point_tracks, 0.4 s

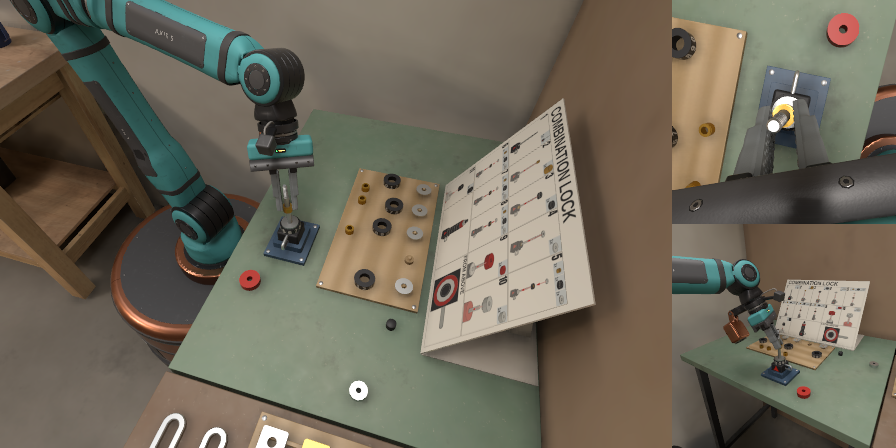R -92 -40 726, 5 90 43, -99 10 -9, 17. Camera 655, 0 -63 -78
0: (278.8, 138.6, 0.674)
1: (295.9, 201.1, 0.727)
2: (276.2, 202.9, 0.724)

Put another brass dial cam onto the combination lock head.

0: (280.8, 154.5, 0.701)
1: (295.9, 213.5, 0.755)
2: (279.9, 215.1, 0.752)
